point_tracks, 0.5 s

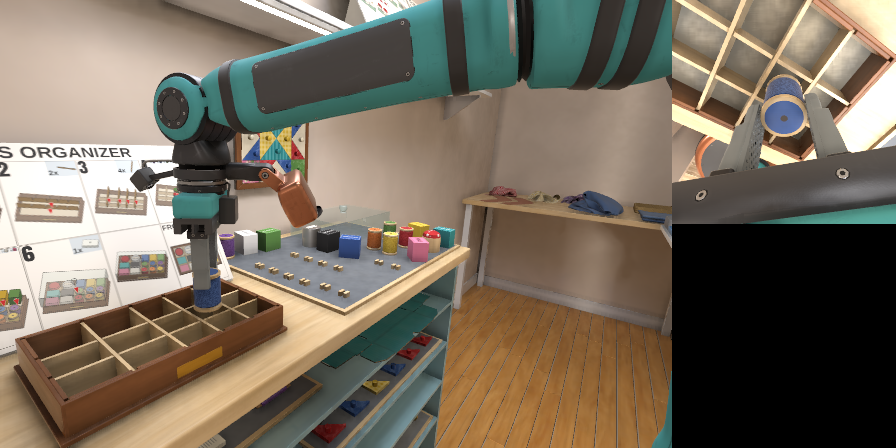R -186 72 509, -4 97 23, -12 -23 97, 38. Camera 1136, 4 -97 -22
0: (201.5, 190.0, 0.482)
1: (200.2, 280.7, 0.482)
2: (209.8, 266.1, 0.537)

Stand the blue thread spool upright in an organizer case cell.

0: (202.2, 201.0, 0.486)
1: (201.5, 290.4, 0.487)
2: (210.1, 276.1, 0.538)
